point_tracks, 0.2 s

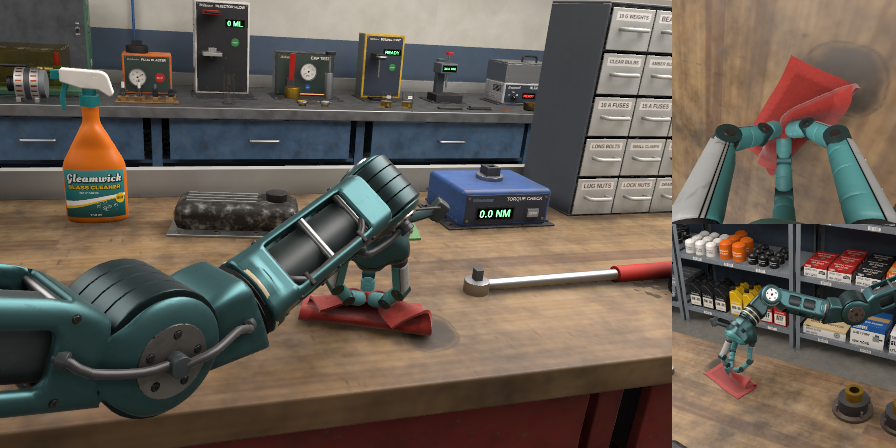R 41 93 793, -3 73 69, -10 68 -72, 5, tips 0 -11 149, 9 5 148, -9 5 147. Camera 1288, 6 -94 -33
0: (372.1, 228.4, 0.710)
1: (366.5, 286.7, 0.802)
2: (365.4, 301.1, 0.784)
3: (0.000, -0.011, 0.149)
4: (0.009, 0.005, 0.148)
5: (-0.009, 0.005, 0.147)

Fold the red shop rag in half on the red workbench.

0: (371.9, 228.7, 0.710)
1: (366.8, 281.6, 0.809)
2: (365.0, 307.2, 0.777)
3: (0.000, 0.013, 0.131)
4: (-0.021, -0.012, 0.121)
5: (0.021, -0.012, 0.121)
